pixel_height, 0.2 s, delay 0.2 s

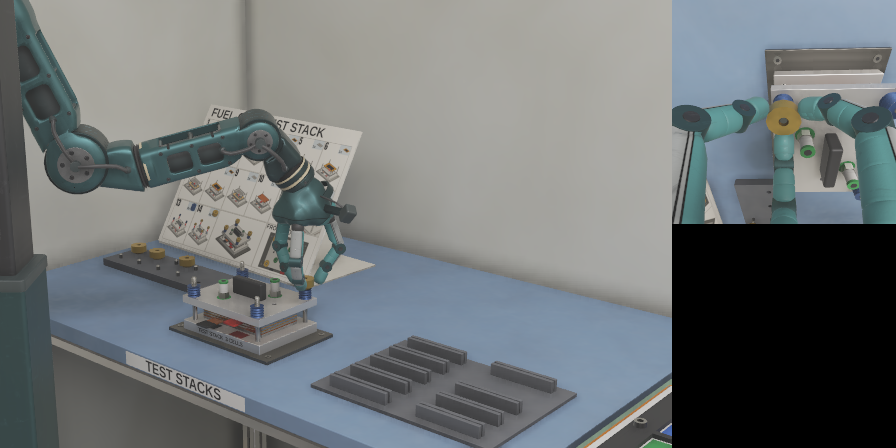R -49 550 1622, 0 100 0, -95 0 -31, 27, tips 0 -23 151, 19 11 151, -18 10 151. Base. Camera 641, 0 27 96, 100 0 0

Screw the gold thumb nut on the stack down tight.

R303271099500500500499t500499500i501501500m502499499 B500500500
